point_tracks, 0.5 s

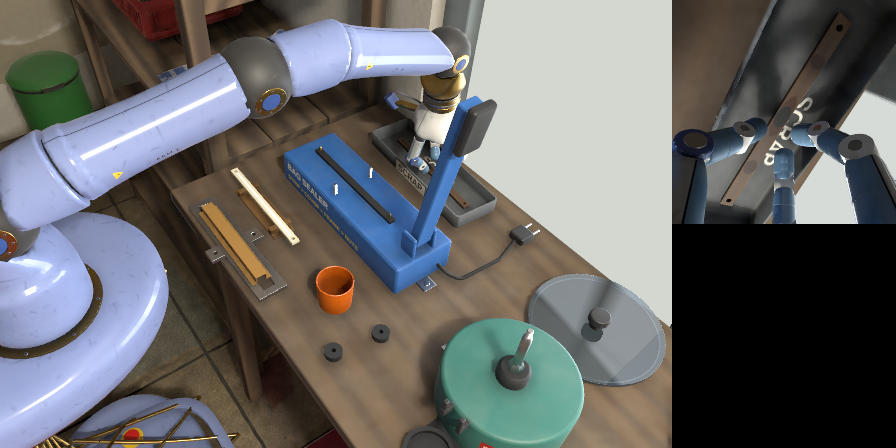R 184 -117 1115, 8 56 83, 85 -46 23, 21, tips 0 -25 147, 13 8 146, -13 8 146. Base. Camera 1562, 0 -69 -73
0: (439.1, 113.0, 1.016)
1: (425.8, 164.2, 1.110)
2: (444.1, 154.3, 1.120)
3: (0.000, -0.025, 0.147)
4: (0.013, 0.008, 0.146)
5: (-0.013, 0.008, 0.146)
base: (0.000, 0.000, 0.000)

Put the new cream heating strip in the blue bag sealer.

0: (439.3, 71.6, 0.957)
1: (421.9, 131.7, 1.049)
2: (446.5, 119.0, 1.062)
3: (0.000, -0.025, 0.146)
4: (0.020, 0.012, 0.146)
5: (-0.021, 0.013, 0.147)
